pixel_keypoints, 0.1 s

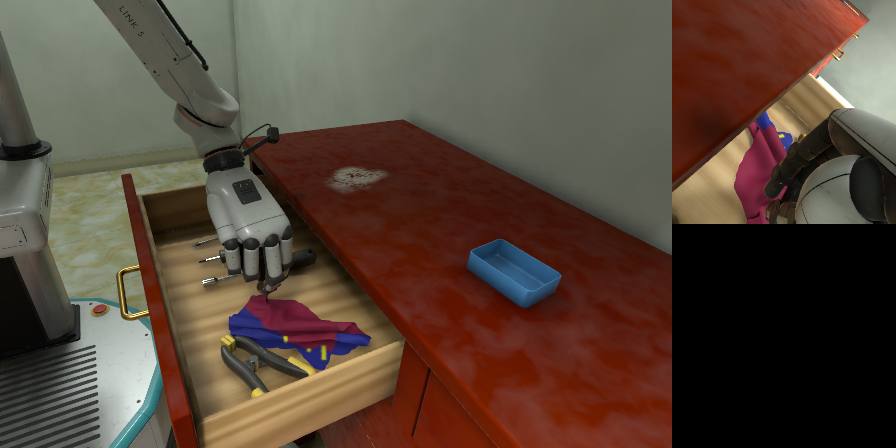R -122 92 715, -6 85 52, 61 44 -65, 0, tips 22 57 176, 34 78 178, 9 77 178, -14 58 90, -30 56 82. Camera 1111, 5 -85 -52

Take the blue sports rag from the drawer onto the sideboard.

R429506496424582509438605482t499482500i500517501m500517500r500500503l500500503
